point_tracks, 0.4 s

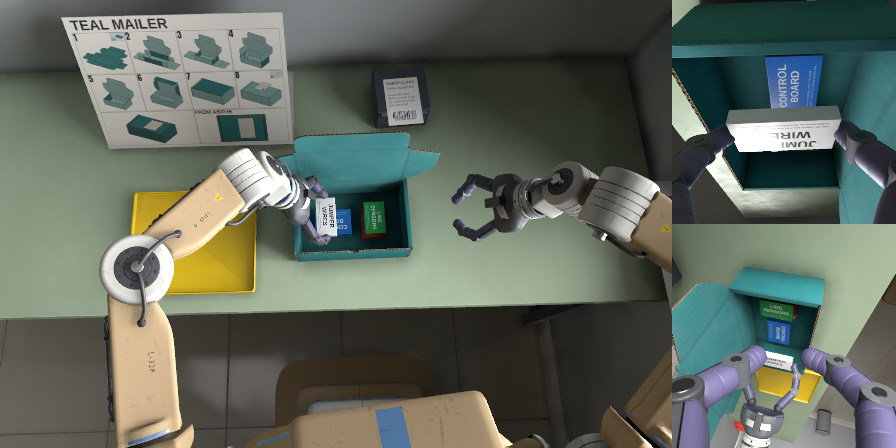R 217 -22 934, -48 10 87, 4 100 -9, 25, tips 0 -21 146, 0 21 147. L -25 -16 1068, 43 25 87, -5 -95 30, 74, tips 0 46 146, 0 -45 147. Base. Camera 1930, 0 -30 -96
0: (510.9, 201.5, 0.829)
1: (457.7, 197.7, 0.936)
2: (459.3, 223.3, 0.932)
3: (0.000, -0.021, 0.146)
4: (0.000, 0.021, 0.147)
10: (293.0, 197.4, 0.964)
11: (321.7, 193.2, 1.082)
12: (323.8, 237.3, 1.054)
13: (0.000, 0.046, 0.146)
14: (0.000, -0.045, 0.147)
base: (0.000, 0.000, 0.000)

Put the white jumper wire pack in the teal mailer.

0: (510.8, 201.6, 0.829)
1: (457.6, 197.6, 0.936)
2: (459.2, 223.5, 0.932)
3: (0.000, -0.022, 0.145)
10: (299.8, 203.3, 1.019)
11: (327.2, 201.8, 1.134)
12: (328.5, 237.2, 1.111)
13: (0.000, 0.031, 0.145)
14: (0.000, -0.023, 0.144)
